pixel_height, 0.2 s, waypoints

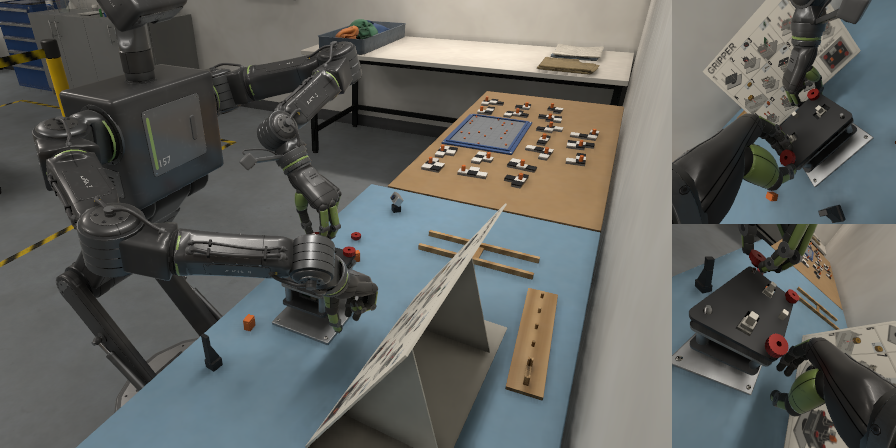R 6 615 722, 0 100 0, 58 0 81, 29, tips 15 25 125, 24 69 126, 6 69 126, -10 40 66, -21 39 60. L -49 530 885, 1 100 0, -78 1 62, 18, tips 14 -29 124, 24 -62 125, 6 -63 126, -10 -43 56, -22 -42 51. Base. Camera 673, -1 50 87, 100 2 0

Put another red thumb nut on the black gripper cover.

R344318058500500500500t500500500i500500500m500500500r500500500l499500500 L316234141501500499485t500492498i499504499m500504498r500500500l500500500 B500500500
